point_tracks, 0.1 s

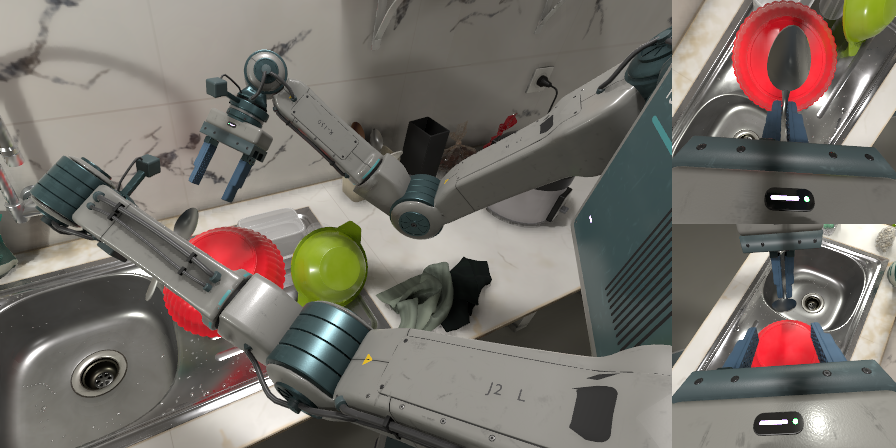R -212 -66 709, -44 90 3, -84 -43 33, 66. L -282 47 688, 17 41 89, 82 45 -36, 6. Camera 1523, 9 -74 -67
0: (242.0, 121.6, 0.705)
1: (230.4, 194.8, 0.695)
2: (193.4, 175.0, 0.723)
10: (120.0, 221.2, 0.581)
11: (171.1, 255.0, 0.683)
12: (160.5, 247.6, 0.693)

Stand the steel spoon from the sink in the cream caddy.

0: (236.4, 122.6, 0.694)
1: (224.5, 197.0, 0.682)
2: (187.3, 177.2, 0.711)
10: (120.7, 221.5, 0.581)
11: (172.2, 254.2, 0.684)
12: (161.9, 247.5, 0.693)
